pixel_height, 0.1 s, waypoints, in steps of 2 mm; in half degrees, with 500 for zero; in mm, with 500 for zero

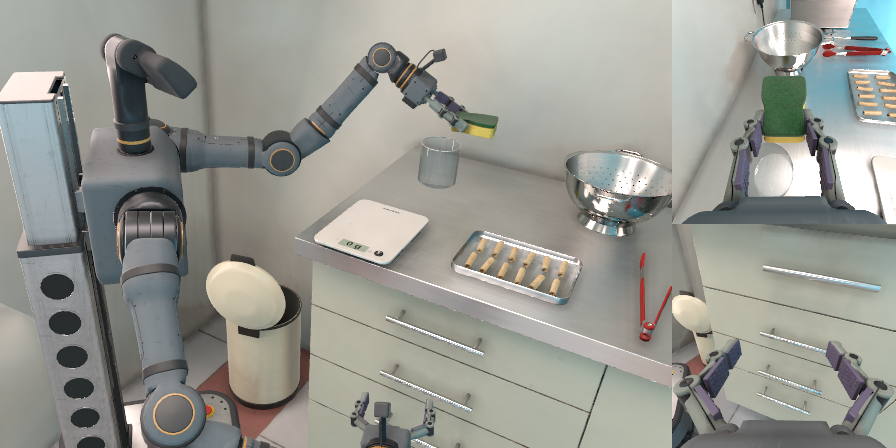R 151 824 822, 25 7 97, 96 -13 -24, 106. L 309 454 1327, 82 51 -28, -34 4 -94, 47. Camera 1543, 2 49 87, 100 -5 0

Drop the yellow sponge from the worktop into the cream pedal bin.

R397399360500500500500 L442108550500500500499
